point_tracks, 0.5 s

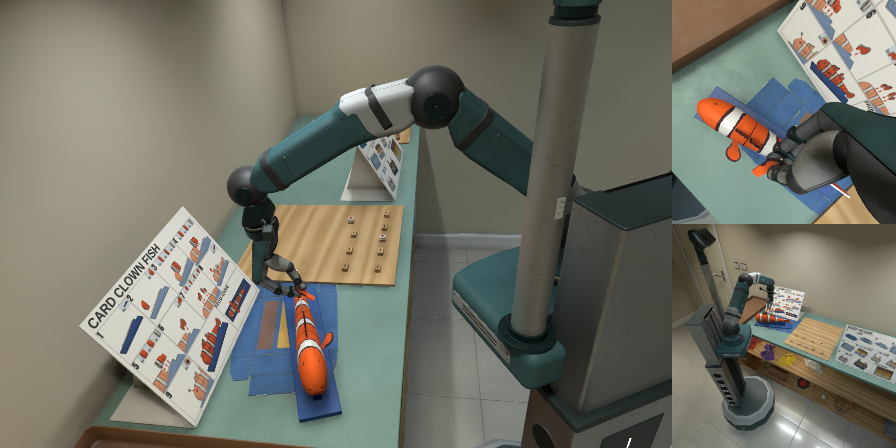R -77 129 980, 75 56 35, -66 65 38, 0, tips 15 40 124, 24 52 125, 7 52 125. Base. Camera 1637, -9 -85 -52
0: (248.3, 255.3, 0.938)
1: (300.0, 284.2, 0.976)
2: (293.8, 290.1, 0.984)
3: (0.015, 0.040, 0.124)
4: (0.024, 0.052, 0.125)
5: (0.007, 0.052, 0.125)
base: (0.000, 0.000, 0.000)

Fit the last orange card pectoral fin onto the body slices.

0: (248.6, 255.0, 0.939)
1: (300.3, 283.9, 0.977)
2: (294.0, 289.9, 0.985)
3: (0.016, 0.060, 0.115)
4: (0.022, 0.042, 0.122)
5: (0.005, 0.041, 0.119)
base: (0.033, 0.003, 0.159)
